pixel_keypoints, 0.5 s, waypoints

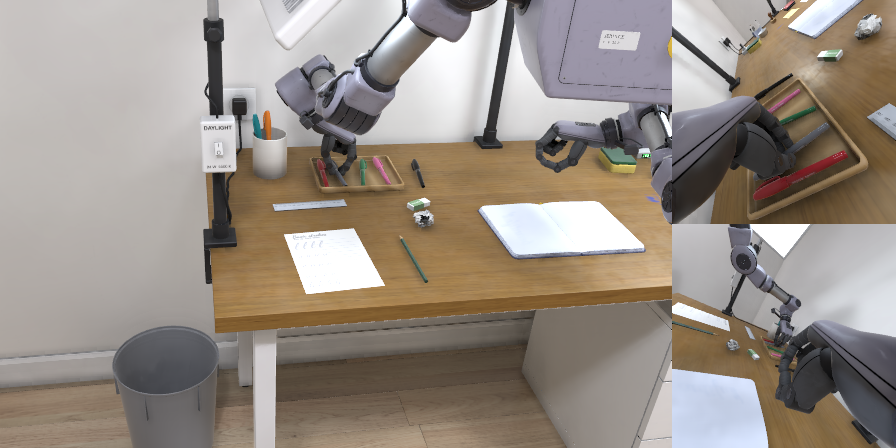R 439 -126 1507, -59 69 41, -78 -63 -5, 0, tips 15 39 108, 21 50 109, 5 44 68, -12 41 60, -27 39 55. L 4 -129 1663, -5 87 50, -97 7 -23, 7, tips 15 -34 124, 21 -56 125, 5 -56 125, -12 -42 59, -27 -39 54. Base. Camera 1479, 5 -87 -50

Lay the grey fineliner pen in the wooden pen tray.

Rt500501499i500498499m500500500r500500500l500500500 L504348501496420502505419501t500495499i500503499m500502499r500500500l500500500 B500500500
